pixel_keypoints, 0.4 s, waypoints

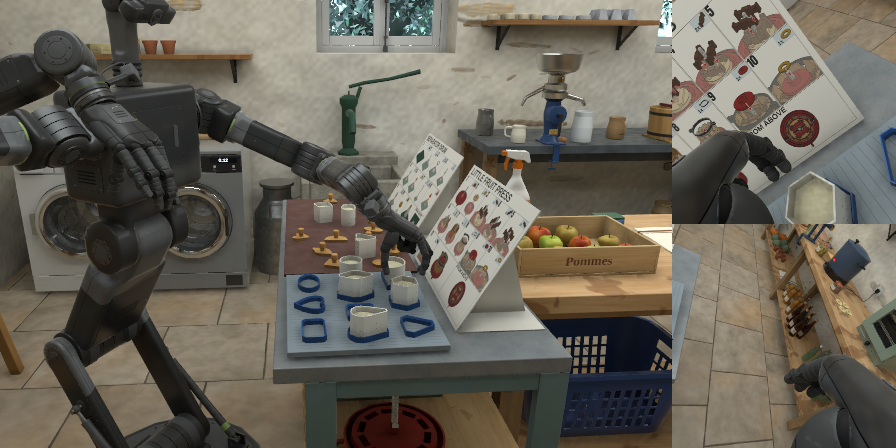R -296 -47 852, 0 95 32, 89 15 -42, 96, tips 15 -12 123, 21 106 124, 4 106 125, -13 107 122, -28 104 102. L 153 100 1251, 1 95 30, -100 3 -6, 64, tips 15 -7 124, 24 -86 126, 6 -86 125, -10 -41 62, -21 -39 57. Base. Camera 587, 0 -95 -32

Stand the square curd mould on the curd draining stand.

R297334502279445501335459501 L550450598530519604567522587t500502500i500498500m500497500r500501504l501500503 B500500500
